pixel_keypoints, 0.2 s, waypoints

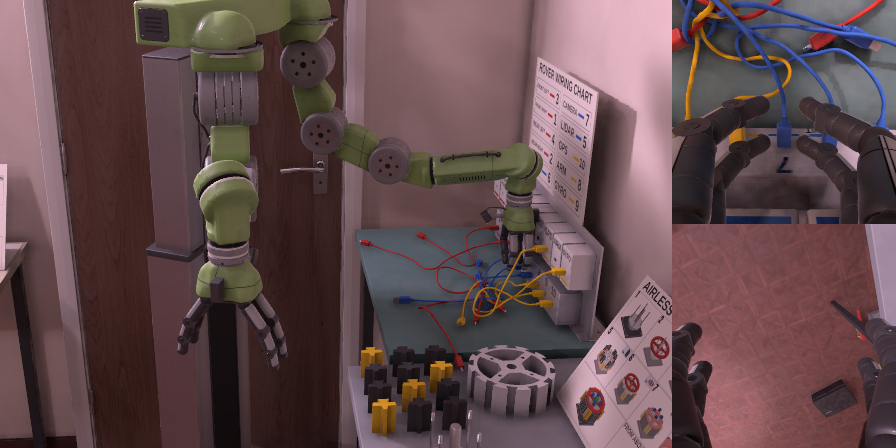R -158 190 1301, -1 93 37, 96 12 -27, 126, tips 18 -74 147, 18 74 147, -18 74 147, -18 -74 147. L 435 92 2067, 1 93 37, -7 -37 93, 22, tips 19 19 147, 18 -19 147, -18 -19 147, -18 19 146. Base. Camera 918, 1 -93 -37

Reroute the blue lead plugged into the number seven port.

R393577500 L681489501674551503680564500t500500500i500501500m500500500r500500500 B500500500
